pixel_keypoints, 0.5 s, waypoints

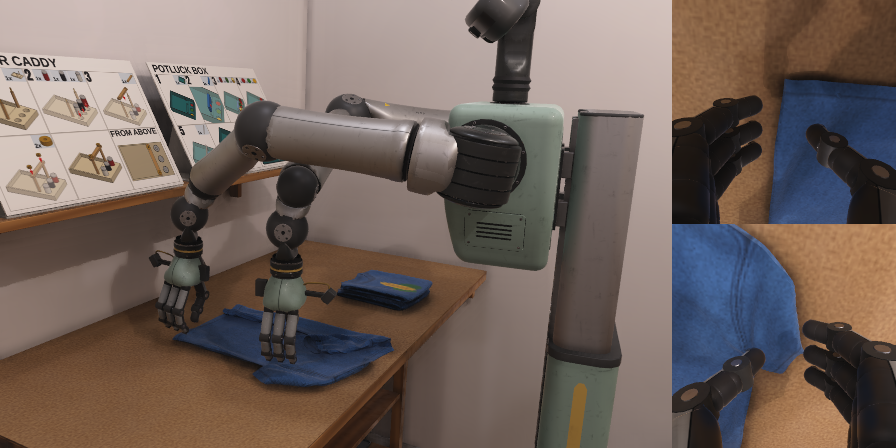R -97 235 1160, -4 97 22, -20 21 -96, 32, tips 0 -25 145, 23 24 146, 0 24 146, -23 24 146. L -322 204 1317, -9 96 25, 47 -18 86, 37, tips 0 28 145, 23 -27 147, 0 -26 147, -23 -27 147. Base. Camera 1363, 4 -97 -22

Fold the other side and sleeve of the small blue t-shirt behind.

R447601496450681499442700494t500499500i500500500m500500500r500501500 L354562511361635508345646513t500499500i500500500m500501500r500501500 B500501500
